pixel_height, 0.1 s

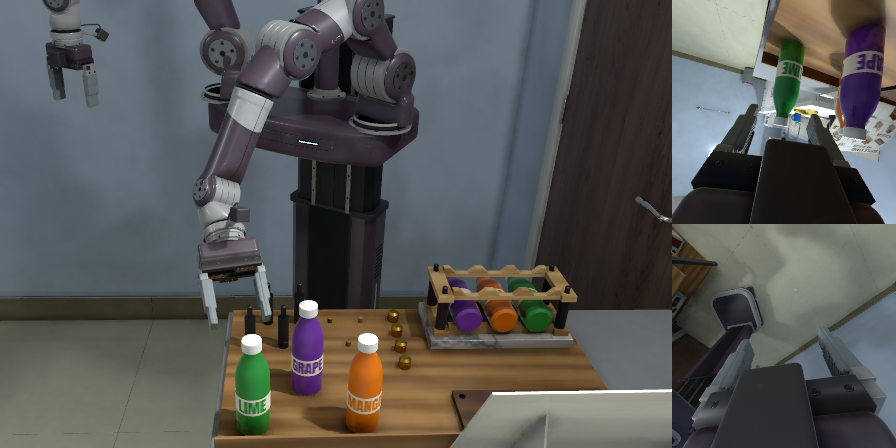R -586 435 1494, 0 100 0, -89 0 46, 94. L -127 585 850, 26 57 -78, 95 0 32, 71. Base. Camera 752, 2 44 90, 100 -4 0

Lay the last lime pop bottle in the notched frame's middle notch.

R075097316 L239318163500500500500 B500500500
